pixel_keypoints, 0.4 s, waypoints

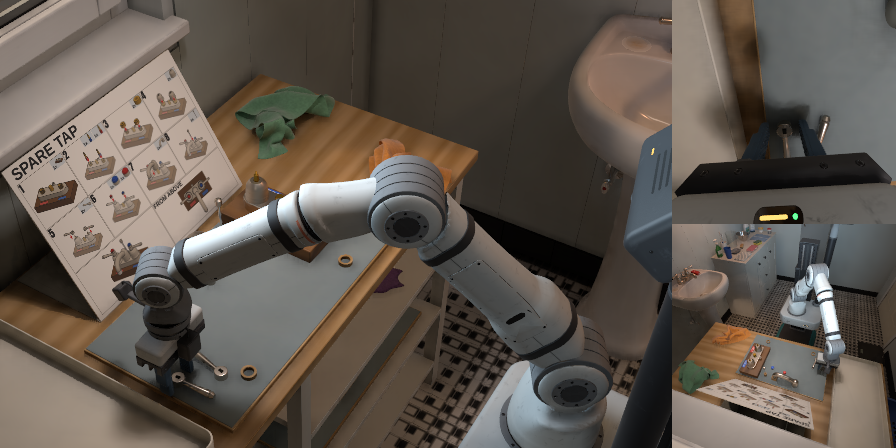R -250 239 1496, -1 74 68, 48 -59 65, 42. Base. Camera 1215, 1 -74 -67

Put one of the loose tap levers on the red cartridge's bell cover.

R333651501335736508347717494 B500500500
